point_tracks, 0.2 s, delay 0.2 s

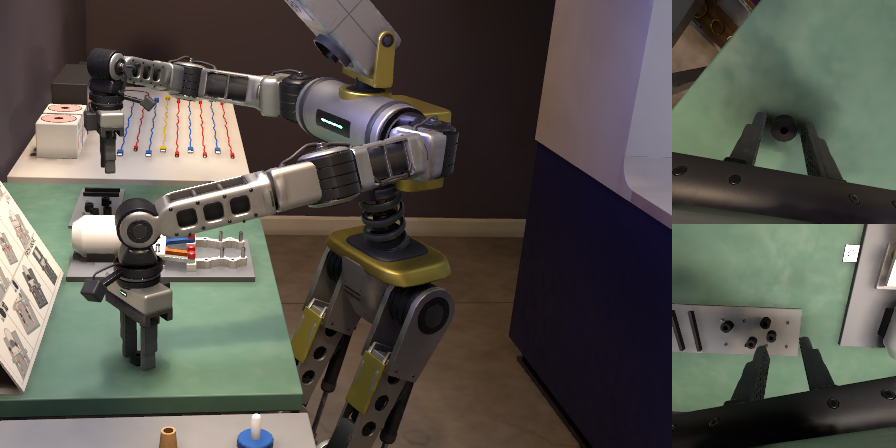R -476 -124 1813, -7 94 33, 42 33 -85, 35. L -295 195 1296, -7 94 33, -68 -29 67, 41. Base. Camera 1547, 7 -94 -33
0: (106.1, 107.0, 1.773)
1: (104.4, 160.0, 1.837)
2: (109.6, 167.3, 1.790)
10: (137.3, 279.8, 1.256)
11: (127.1, 345.8, 1.317)
12: (148.8, 361.7, 1.276)
base: (0.000, 0.000, 0.000)

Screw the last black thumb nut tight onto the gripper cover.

0: (106.1, 107.1, 1.773)
1: (104.4, 160.0, 1.837)
2: (109.6, 167.3, 1.790)
10: (137.3, 279.6, 1.257)
11: (131.6, 348.8, 1.309)
12: (144.1, 358.0, 1.285)
